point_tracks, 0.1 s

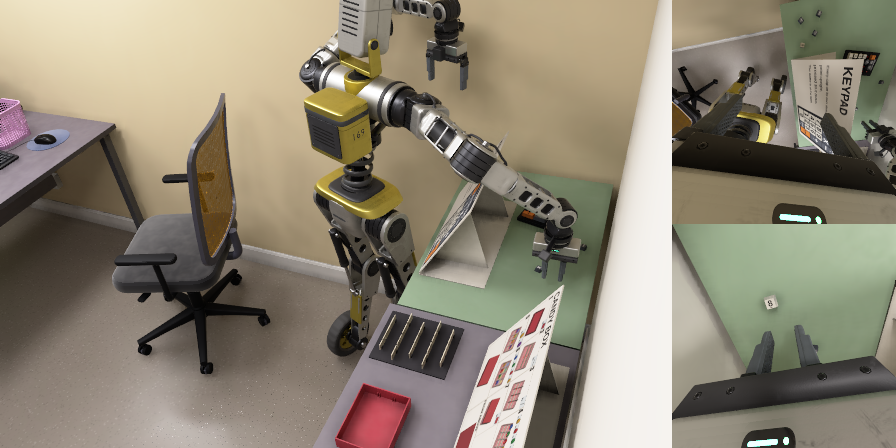R 580 136 1579, 12 78 62, -91 -16 38, 30. L 330 -426 1750, 12 78 61, 66 39 -64, 110. Base. Camera 1197, -12 -78 -61
0: (556.3, 239.6, 1.505)
1: (561.3, 275.5, 1.570)
2: (541.7, 271.9, 1.589)
10: (445.7, 40.2, 1.677)
11: (463.6, 84.8, 1.708)
12: (429.3, 74.4, 1.791)
base: (0.000, 0.000, 0.000)

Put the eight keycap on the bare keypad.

0: (558.0, 248.6, 1.484)
1: (563.2, 284.5, 1.548)
2: (543.3, 281.2, 1.566)
10: (445.7, 40.3, 1.677)
11: (463.6, 84.9, 1.708)
12: (429.4, 74.5, 1.791)
